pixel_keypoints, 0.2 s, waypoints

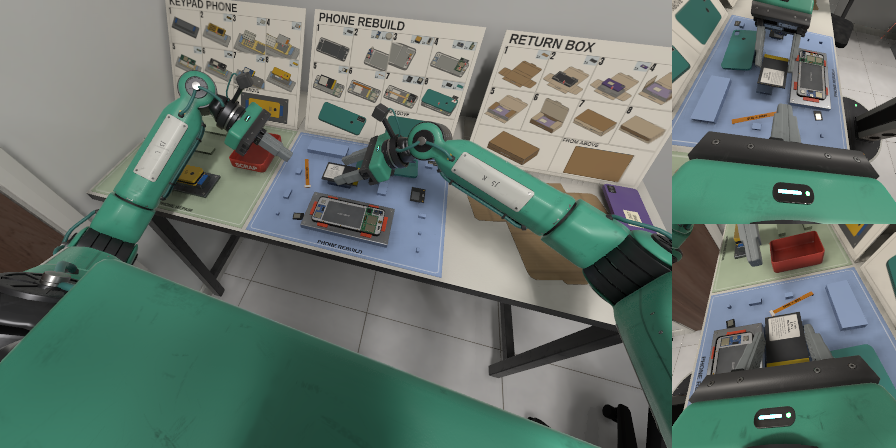R 19 -129 673, -78 15 60, 28 -79 55, 59. L -115 -159 646, 79 51 34, -27 79 -55, 0. Base. Camera 533, 0 -58 -82

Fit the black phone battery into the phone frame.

R559414444507452451514419449 L402346499448402497452390503
